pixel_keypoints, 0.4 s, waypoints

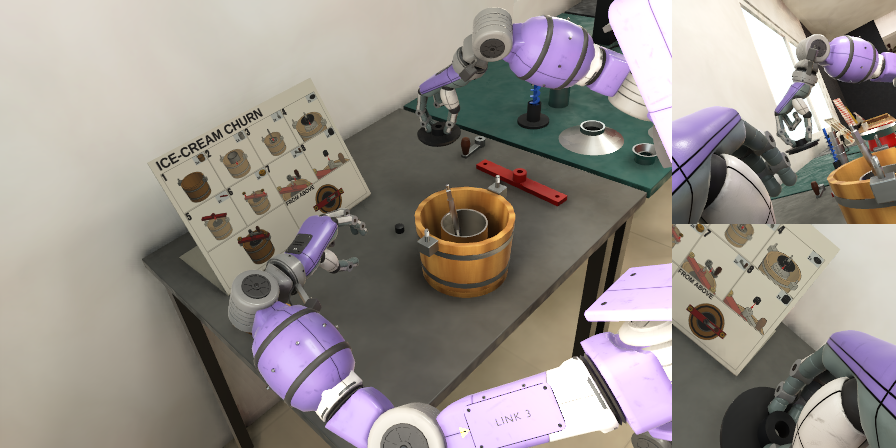R 209 -198 1152, 15 78 61, -77 -30 57, 22, tips 16 29 124, 24 66 125, 6 66 124, -10 43 56. L 31 36 958, 64 15 76, -14 99 -8, 37, tips 15 -21 124, 24 -72 125, 6 -72 125, -10 -40 66. Base. Camera 1557, -14 -78 -61

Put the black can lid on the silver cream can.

R601255440611345447597343439t502520494i498489497m500490496r500500500 L470517501515559501520504501t500500500i500500500m500500500r500500500 B501500500
